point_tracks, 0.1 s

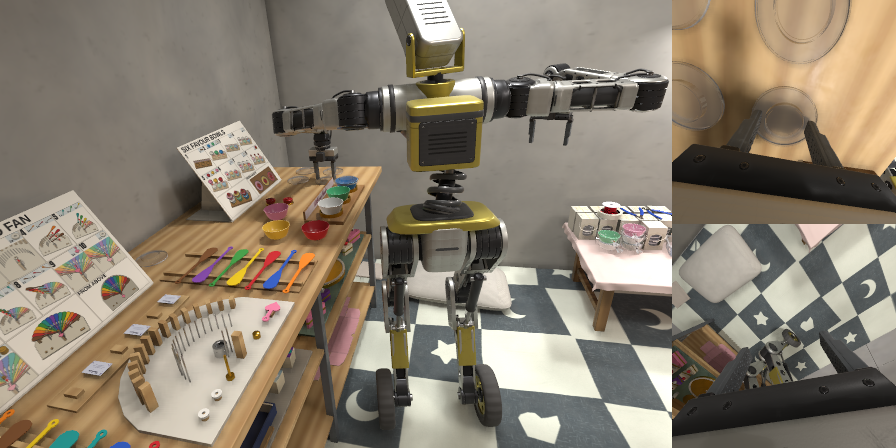R 713 -281 1345, 10 90 43, 78 20 -60, 95. L -42 -199 1676, 9 90 43, 95 5 -32, 60. Base. Camera 552, -9 -90 -43
0: (552.1, 102.5, 1.293)
1: (529.1, 138.0, 1.379)
2: (566.4, 140.6, 1.311)
10: (321.8, 147.3, 1.625)
11: (333.9, 175.6, 1.663)
12: (315.9, 175.2, 1.689)
base: (0.000, 0.000, 0.000)

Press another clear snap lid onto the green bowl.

10: (321.8, 147.2, 1.624)
11: (333.9, 175.5, 1.663)
12: (315.8, 175.2, 1.688)
